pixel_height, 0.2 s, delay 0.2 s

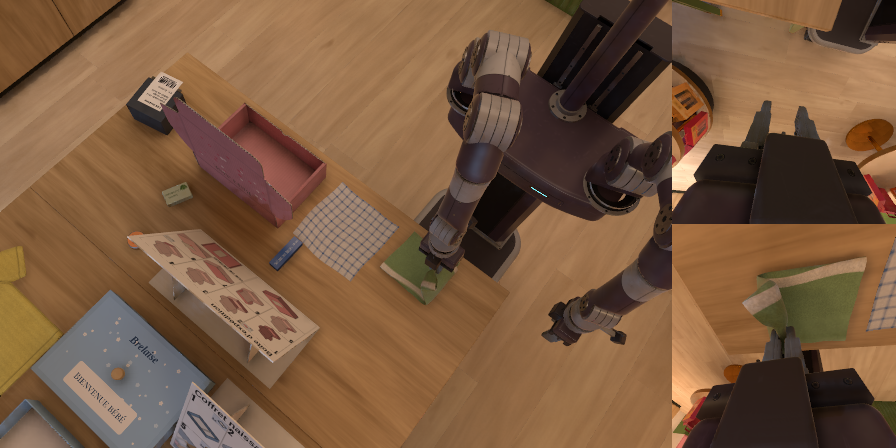R 301 1264 389, 10 99 -8, -77 13 63, 8. L 561 1232 226, 0 100 0, 63 0 78, 36. Base. Camera 1355, 3 93 37, 100 -4 0

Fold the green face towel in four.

R420255072490500488496 L553328123 B500500500
